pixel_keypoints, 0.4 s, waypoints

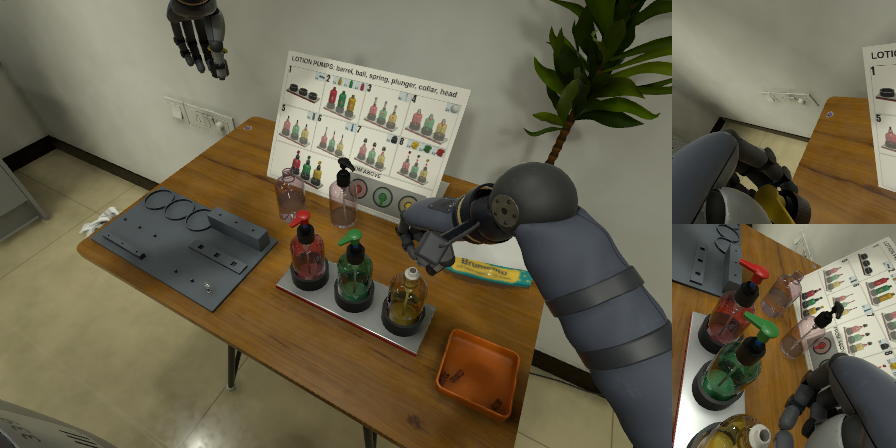R 120 55 547, 1 69 72, -51 -62 60, 0, tips 17 38 106, 19 54 107, 7 44 68, -10 42 60, -21 40 55. L -203 -272 642, 1 69 72, 38 66 -64, 21, tips 16 -28 124, 22 -64 125, 5 -63 125, -13 -59 122, -28 -60 109. Base. Camera 604, -1 -69 -72

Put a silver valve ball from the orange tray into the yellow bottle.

R592466504585562501574545506t500502499i500499499m500500500r500500499l500500500 L363147499383268507381260492t504472490i498520493m500507497r500499500 B500500500
